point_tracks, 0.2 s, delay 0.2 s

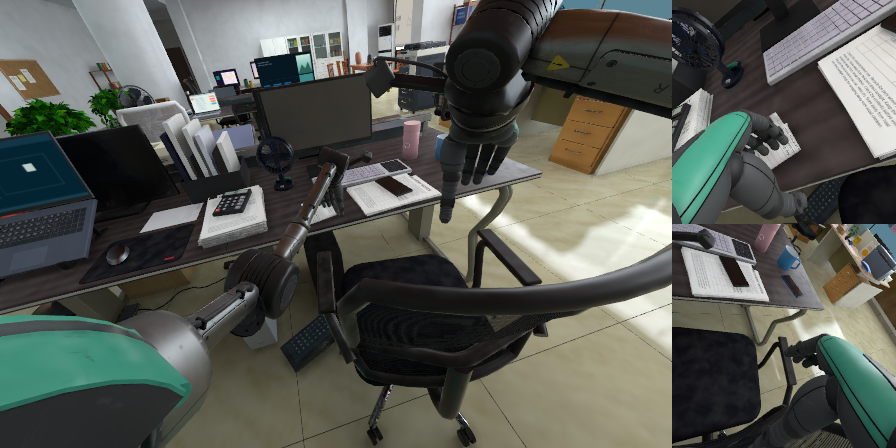R 180 -47 356, 12 79 60, 50 -57 65, 96, tips 15 -12 123, 21 106 124, 4 106 125, -13 107 122, -28 104 102. L 1 -56 763, 18 79 58, 41 48 -78, 62, tips 15 -8 124, 21 -85 126, 4 -86 126, -13 -86 122, -28 -88 109. Camera 1221, -12 -79 -60
0: (470.3, 107.8, 0.284)
1: (444.9, 213.1, 0.318)
2: (458.0, 176.4, 0.394)
3: (0.015, -0.012, 0.123)
4: (0.021, 0.106, 0.124)
5: (0.004, 0.106, 0.125)
6: (-0.013, 0.107, 0.122)
7: (-0.028, 0.104, 0.102)
10: (327.9, 172.8, 0.693)
11: (340.5, 211.7, 0.731)
12: (330.3, 201.0, 0.795)
13: (0.015, -0.008, 0.124)
14: (0.021, -0.085, 0.126)
15: (0.004, -0.086, 0.126)
16: (-0.013, -0.086, 0.122)
17: (-0.028, -0.088, 0.109)

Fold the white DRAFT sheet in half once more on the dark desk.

0: (470.2, 107.8, 0.284)
1: (444.7, 213.1, 0.318)
2: (458.0, 176.4, 0.394)
10: (331.2, 182.5, 0.711)
11: (343.7, 219.5, 0.752)
12: (332.1, 208.9, 0.813)
14: (0.021, -0.086, 0.126)
